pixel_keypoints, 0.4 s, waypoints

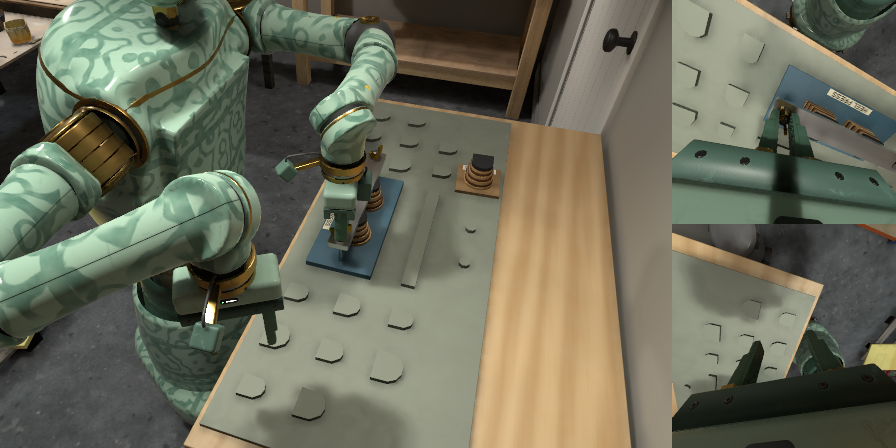R -115 140 606, 1 71 70, -98 15 -14, 60. L 9 8 826, 0 72 70, 9 -69 72, 14. Base. Camera 686, 0 -71 -70

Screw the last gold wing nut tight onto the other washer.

R390574499438660499373675500 L504421500508498495499513505 B500500500
